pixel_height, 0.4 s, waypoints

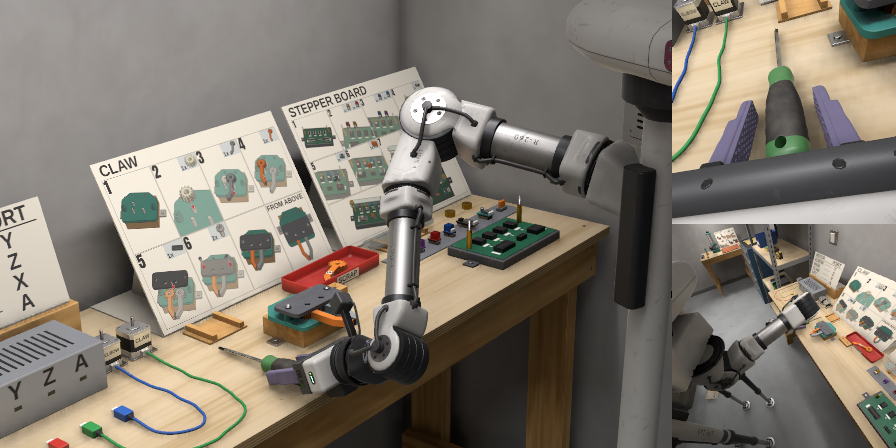R -92 779 1481, -69 39 61, 66 0 75, 54. Camera 796, -1 35 94, 100 3 0

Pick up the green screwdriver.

R288368017499499500469
